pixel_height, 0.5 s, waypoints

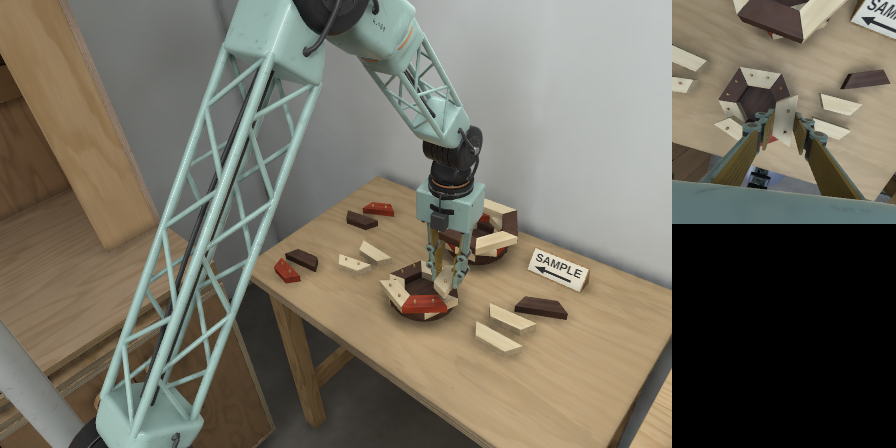R 159 799 837, -2 100 0, 82 2 -57, 37. Base. Camera 927, -8 60 80, 99 13 0

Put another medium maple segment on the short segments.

R451275122500503498491 B500500500
